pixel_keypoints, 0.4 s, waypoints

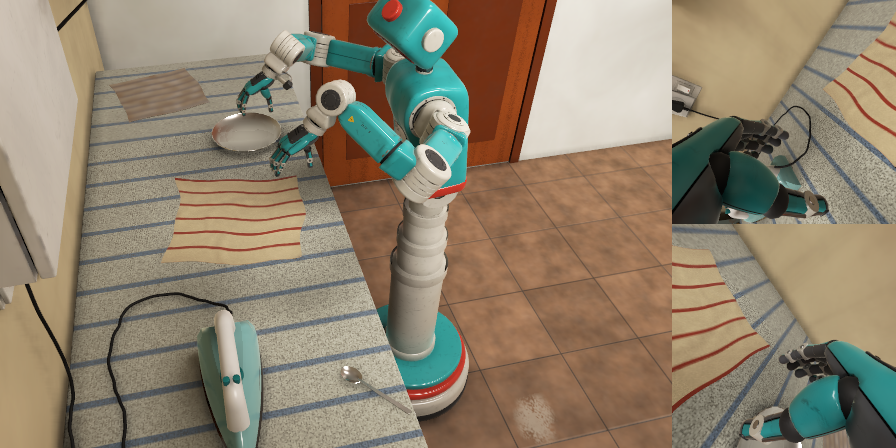R -184 -266 1490, 0 75 67, -98 14 -16, 53, tips 10 0 83, 14 62 83, 3 65 83, -8 65 80, -19 65 70. L -80 -111 1208, 0 75 66, 98 -14 16, 53, tips 10 0 83, 14 -62 83, 3 -65 83, -8 -65 80, -19 -64 70. Camera 994, 1 -75 -66

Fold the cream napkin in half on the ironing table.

R403285513423352510394354514t500504500i500497499m500497500r500495500l500496502 L416375550437448545405452549t500494500i500503499m500504500r500505500l500504502
